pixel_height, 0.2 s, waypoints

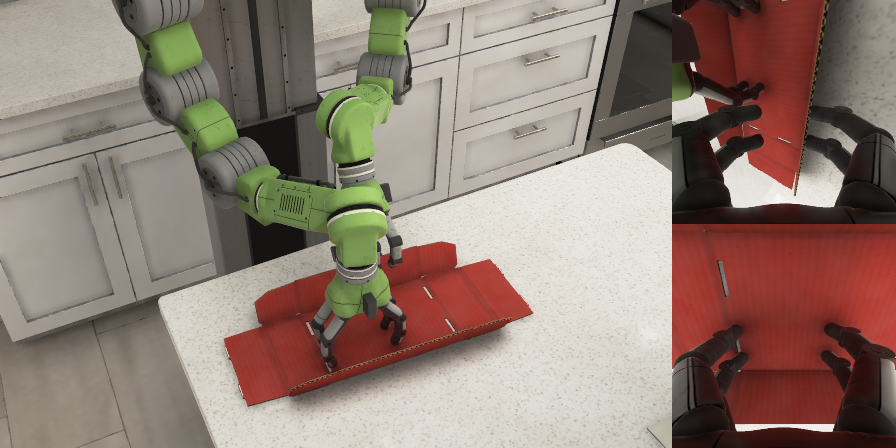R 9 906 794, 1 100 -1, 92 0 39, 90, tips 19 -53 147, 18 53 146, -18 54 146, -18 -53 146. L 41 861 911, 18 87 -46, -33 50 80, 46, tips 19 32 131, 18 -30 130, -18 -30 130, -18 31 131. Base. Camera 923, -2 64 77, 100 3 0

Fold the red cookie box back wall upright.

R357346001501500501501t499500500i500501502m500499500r500501501 L386273065483500493497t499496498i500500500m500500500r500498499 B500500500
